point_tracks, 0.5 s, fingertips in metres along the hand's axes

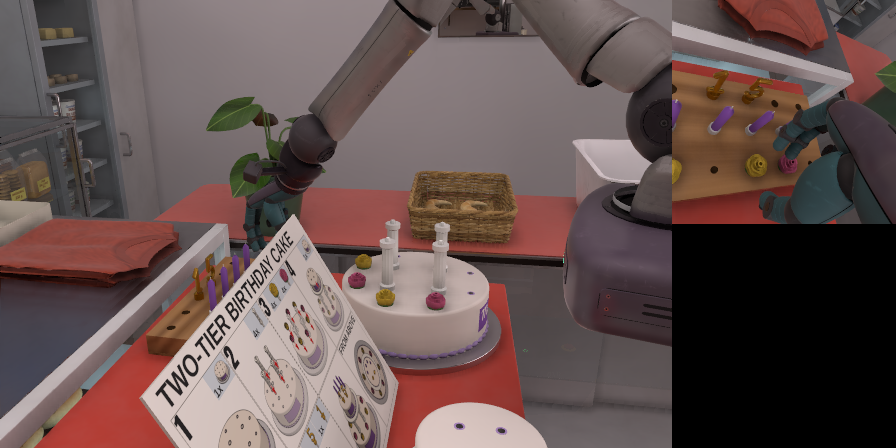R -120 41 1065, 3 94 33, -70 -22 68, 40, tips 15 19 124, 23 74 126, 7 74 126, -10 41 66, -21 39 59. Base. Camera 539, -2 -94 -35
0: (263.1, 180.9, 1.025)
1: (278.4, 250.0, 1.044)
2: (257.4, 241.7, 1.085)
3 thumb: (0.015, 0.019, 0.124)
4 index: (0.023, 0.074, 0.126)
5 middle: (0.007, 0.074, 0.126)
6 ring: (-0.010, 0.041, 0.066)
7 little: (-0.021, 0.039, 0.059)
base: (0.000, 0.000, 0.000)

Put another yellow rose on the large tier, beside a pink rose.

0: (256.0, 181.4, 1.049)
1: (269.2, 249.4, 1.067)
2: (252.1, 240.0, 1.113)
